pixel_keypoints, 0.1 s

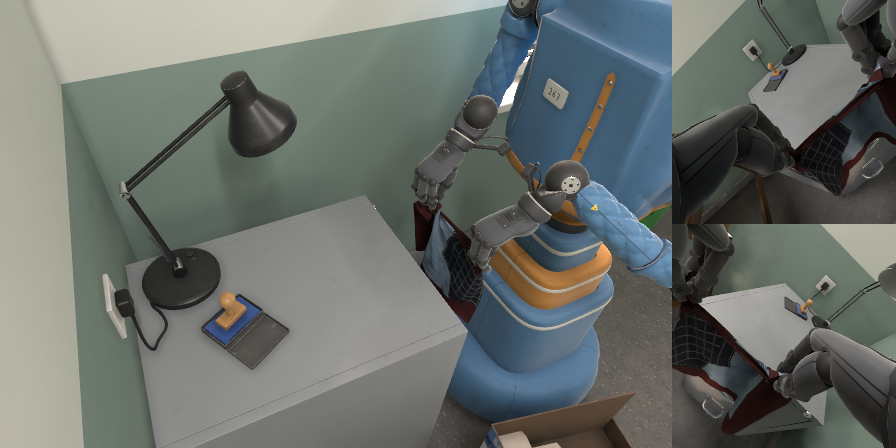R 220 -51 1080, -5 74 67, -83 34 -44, 0, tips 16 37 124, 24 51 125, 6 49 125, -13 47 121. L 296 67 959, -5 73 68, 96 -15 24, 0, tips 15 -37 125, 24 -49 125, 6 -49 125, -13 -48 121. Camera 824, 1 -72 -69

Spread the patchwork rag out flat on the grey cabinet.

R593423518585484515579488515t507540479i498475487m500486492r500500500 L646506518633567516625570515t507458477i498523488m500514493r500499500
